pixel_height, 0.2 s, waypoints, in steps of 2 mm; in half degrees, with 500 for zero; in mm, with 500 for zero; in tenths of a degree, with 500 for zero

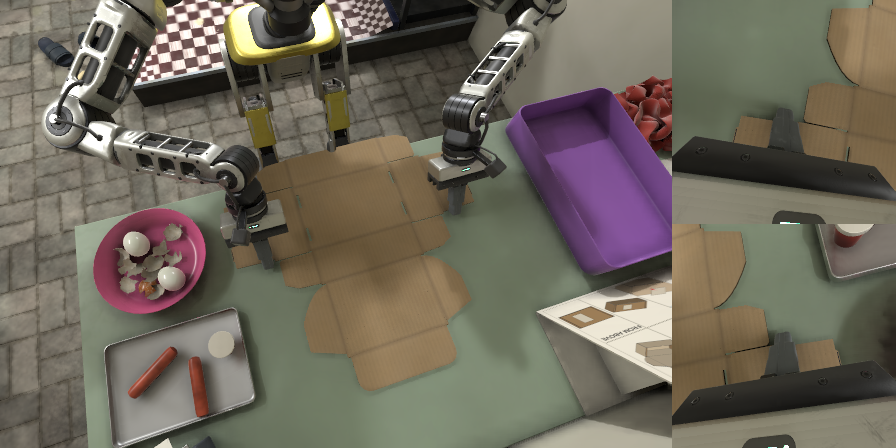R -105 683 175, 16 84 -52, -96 0 -30, 0. L 286 683 297, 17 84 -52, -95 0 -30, 0. Base. Camera 1498, 4 94 35, 100 -4 0

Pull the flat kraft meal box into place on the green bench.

R266261408 L454207408 B498500500
